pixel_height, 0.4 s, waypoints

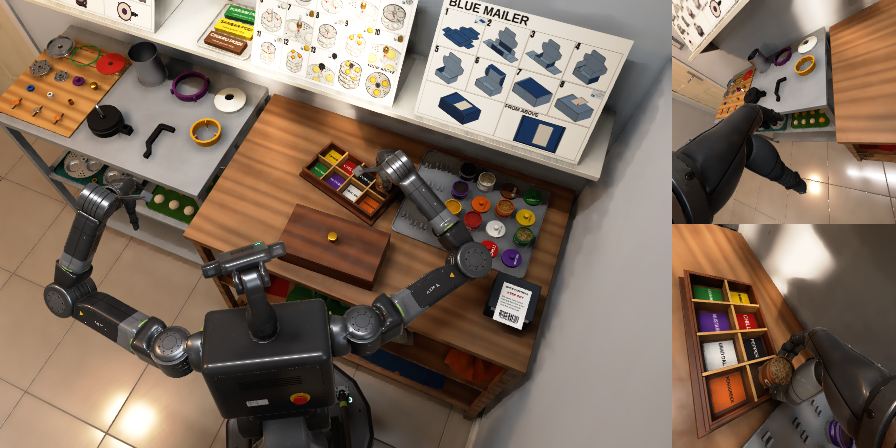R 104 1380 936, 0 100 0, -8 0 100, 44, tips 14 16 124, 24 75 126, 6 76 125, -10 43 56, -22 42 51. L -564 1243 761, 0 100 0, 11 0 -99, 96, tips 15 12 123, 21 -106 124, 4 -106 125, -13 -107 122, -28 -104 102. Base. Camera 1471, -2 87 49, 100 3 0

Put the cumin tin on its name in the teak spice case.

R382182063500500500485t501515497i499492499m500493498r500500500l500500500 L136206229 B500500500
